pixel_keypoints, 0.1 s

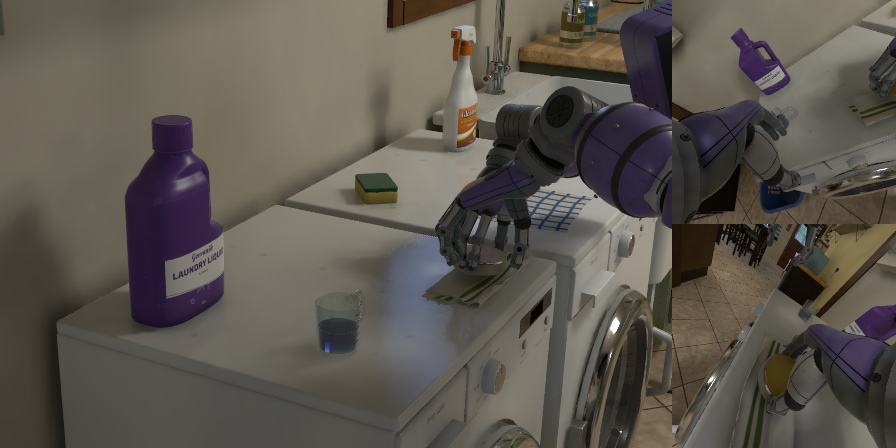R 234 49 1758, -8 96 26, -60 17 -78, 76, tips 15 4 124, 21 93 126, 4 96 125, -13 91 121. L 196 40 1465, -1 94 35, 95 12 -30, 63, tips 15 -8 124, 21 -86 125, 4 -86 125, -13 -86 122. Camera 1545, 1 -94 -35

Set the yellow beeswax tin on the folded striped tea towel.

R657448503661550500635565507t501532497i499485501m501490499r501494500 L653413500681550500615538500t500500500i500500500m500500500r500501500
